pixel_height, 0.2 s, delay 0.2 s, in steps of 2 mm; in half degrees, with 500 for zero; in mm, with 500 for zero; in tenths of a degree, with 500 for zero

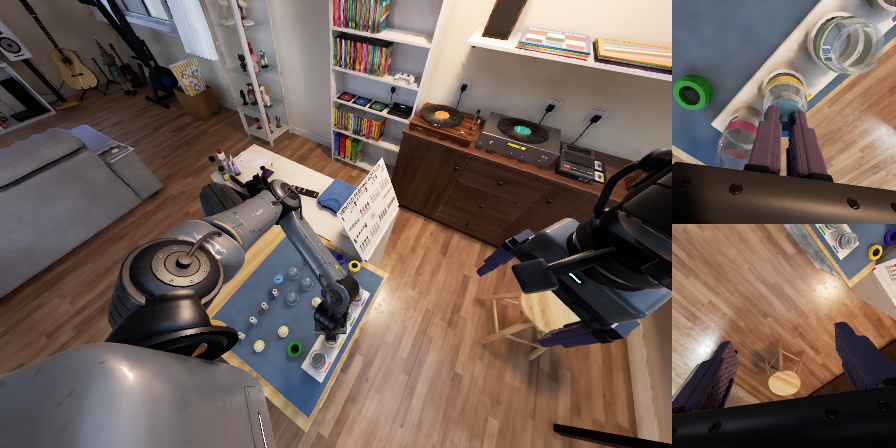R 253 313 97, 0 100 0, -42 0 91, 94. L -16 829 150, 0 100 0, 100 0 2, 12. Base. Camera 1738, 0 81 58, 100 0 0

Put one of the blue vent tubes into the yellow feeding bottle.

L331330450500500500495 B500500500
